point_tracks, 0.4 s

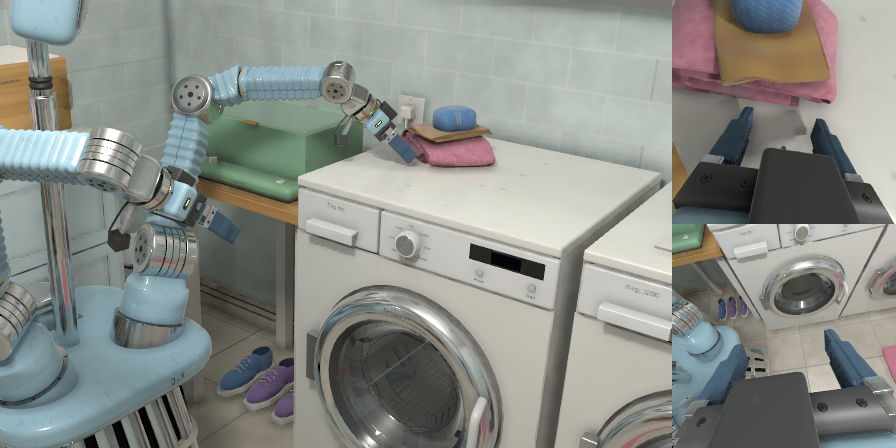R -201 1 1257, 45 38 81, 80 24 -55, 94. L 154 -167 1841, 67 62 40, 20 37 -91, 72. Camera 545, 3 -93 -37
0: (157.1, 191.6, 1.160)
1: (180.0, 214.9, 1.288)
2: (232.1, 232.7, 1.225)
10: (368.4, 113.6, 1.793)
11: (408.7, 155.3, 1.799)
12: (397.5, 143.8, 1.883)

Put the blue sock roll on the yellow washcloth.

0: (157.0, 191.5, 1.160)
1: (179.9, 214.9, 1.288)
2: (232.0, 232.6, 1.225)
10: (370.0, 113.3, 1.793)
11: (410.3, 155.0, 1.800)
12: (398.9, 143.5, 1.883)
